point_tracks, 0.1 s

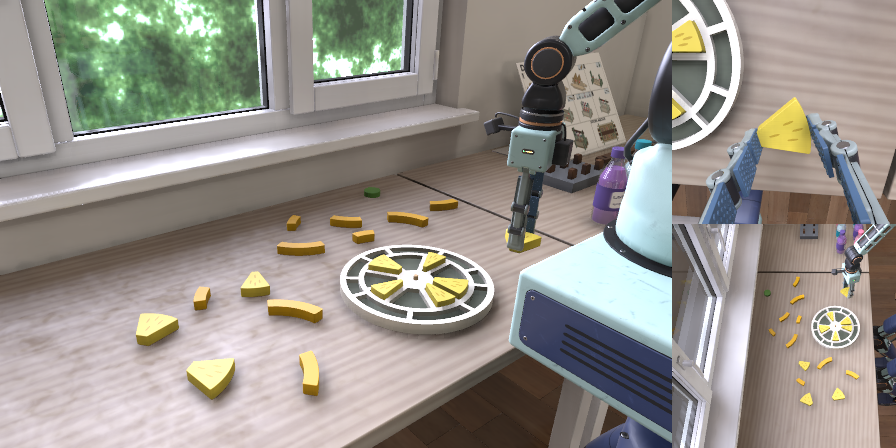R 319 11 888, 0 91 43, 56 -35 75, 53. Base. Camera 466, 0 -91 -42
0: (532.5, 162.5, 0.837)
1: (514.9, 237.4, 0.861)
2: (527.4, 221.9, 0.915)
base: (0.000, 0.000, 0.000)

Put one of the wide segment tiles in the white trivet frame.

0: (517.9, 164.0, 0.830)
1: (498.1, 237.9, 0.859)
2: (516.6, 225.3, 0.903)
